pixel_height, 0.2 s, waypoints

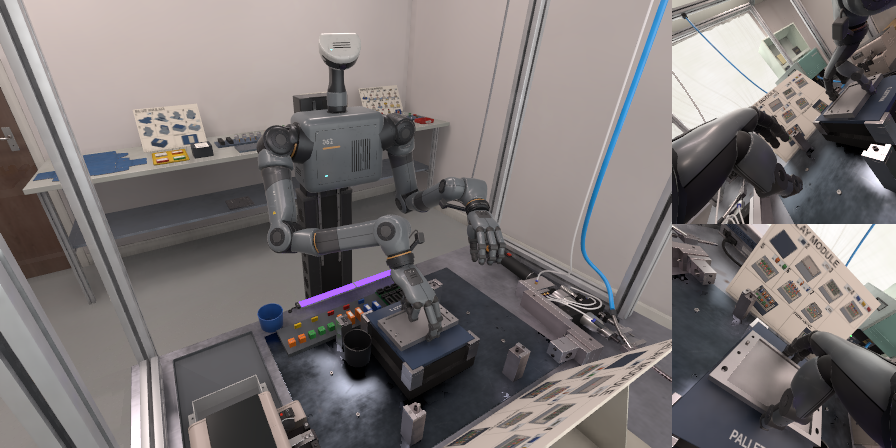R 179 584 610, -1 100 -2, 47 -1 -88, 86, tips 17 -3 124, 28 99 124, 6 99 125, -14 42 57. L 379 529 781, -3 88 -47, 1 47 88, 55, tips 17 -11 124, 27 -82 125, 6 -83 125, -16 -84 121. Base. Camera 692, -1 47 88, 100 3 0

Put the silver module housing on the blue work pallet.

R416319106499500500485t500530500i498481502m500486500r500499500 L479257163500500500501t500500500i500499500m500500500r500500500 B500500500
